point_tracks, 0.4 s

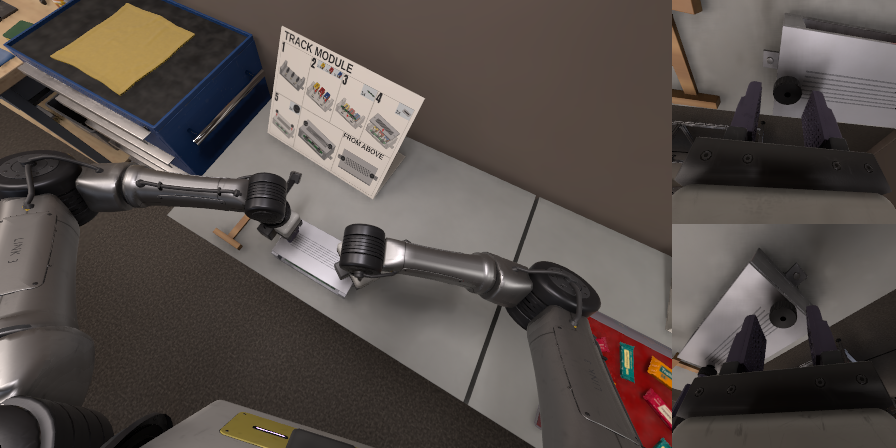R 45 105 611, 0 35 94, 44 84 -32, 44. L -130 12 651, 0 35 94, 84 51 -19, 44. Base. Head 14 69. Camera 711, 0 -36 -93
0: (358.8, 256.2, 0.499)
1: (348.2, 256.0, 0.621)
2: (361.0, 280.7, 0.601)
10: (271.9, 208.6, 0.539)
11: (293.2, 234.7, 0.645)
12: (272.4, 221.4, 0.657)
base: (0.000, 0.000, 0.000)
head: (0.251, 1.200)

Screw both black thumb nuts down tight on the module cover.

0: (400.2, 268.5, 0.425)
1: (374.7, 247.7, 0.549)
2: (394.7, 287.5, 0.538)
10: (231.4, 197.2, 0.476)
11: (268.7, 220.9, 0.591)
12: (236.2, 199.8, 0.599)
